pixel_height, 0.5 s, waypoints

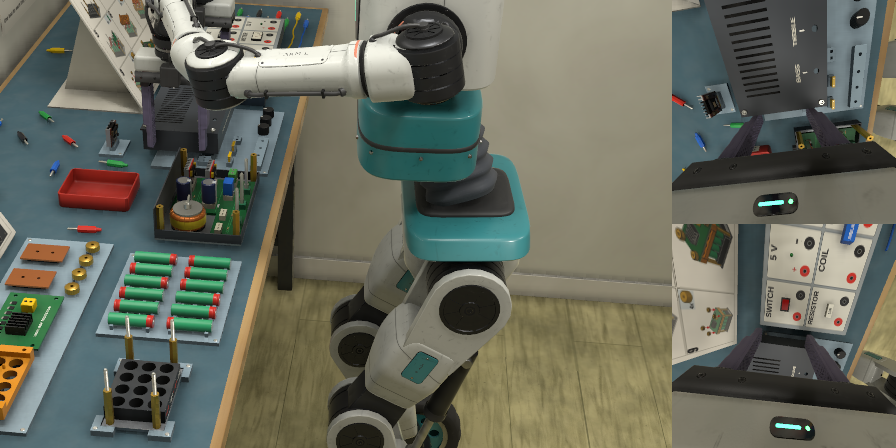R -229 921 2005, 0 100 2, 100 0 -8, 81. L -249 936 1772, 0 100 -2, 100 0 -8, 80. Base. Camera 984, 2 53 85, 100 -4 0

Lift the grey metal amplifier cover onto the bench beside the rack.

R200085050498499500499 L177144034502499500499 B500500500
